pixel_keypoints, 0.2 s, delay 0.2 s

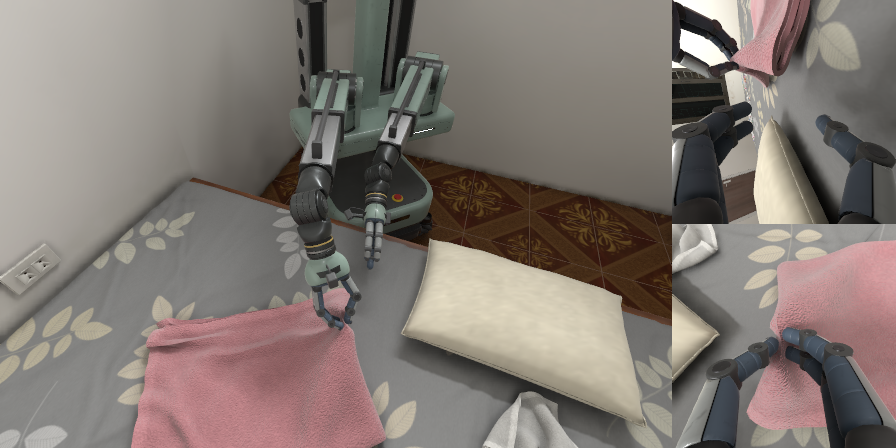R 10 198 698, 25 94 22, -94 29 -17, 3, tips 0 -14 146, 12 6 147, -12 7 147. L 91 91 858, -12 93 -35, 4 36 93, 69, tips 0 44 145, 12 -42 147, -12 -42 147. Camera 775, 1 -69 -73

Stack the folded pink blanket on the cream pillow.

R487561496507637495500641497t500509496i500493497m500493498 L526496499521568502523553493t500500500i500500500m500500500
